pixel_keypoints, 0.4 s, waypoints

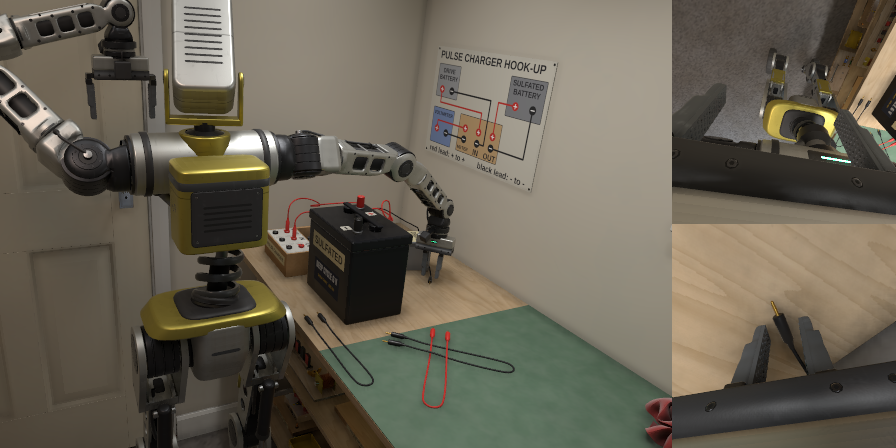R 292 151 1704, -11 96 26, -92 -20 34, 30. L -468 -245 1216, -7 93 35, 89 -10 45, 110. Base. Camera 754, 7 -93 -35

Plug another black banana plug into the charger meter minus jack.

R599524504601581504585575504 L285249500 B500500500
